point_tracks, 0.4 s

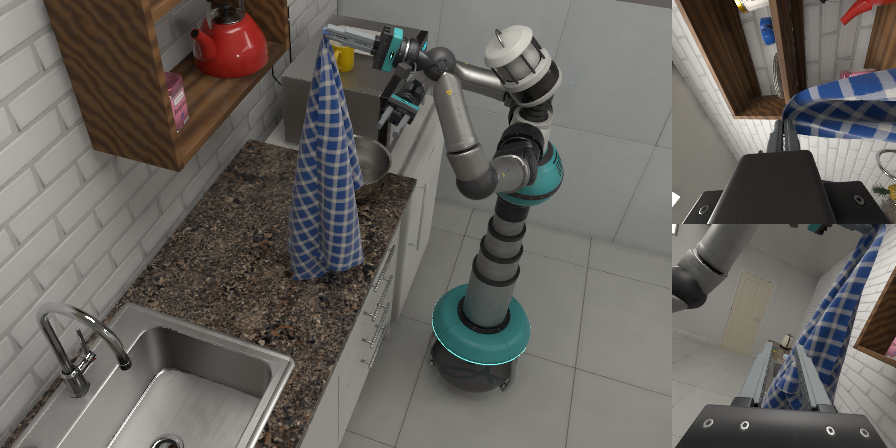R 130 -237 1541, -35 54 -76, -88 -47 8, 32. L -9 -385 1247, -96 -26 -10, -25 68 69, 2. Camera 2241, 0 -72 -70
0: (400.6, 108.0, 1.632)
1: (396.7, 132.2, 1.539)
2: (378.1, 122.7, 1.543)
10: (387.6, 48.3, 1.258)
11: (329.3, 36.1, 1.254)
12: (332.0, 26.5, 1.239)

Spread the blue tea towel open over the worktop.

0: (401.5, 119.0, 1.655)
1: (398.0, 129.4, 1.542)
2: (378.7, 133.3, 1.565)
10: (387.9, 48.1, 1.258)
11: (329.7, 35.4, 1.253)
12: (332.2, 26.5, 1.239)
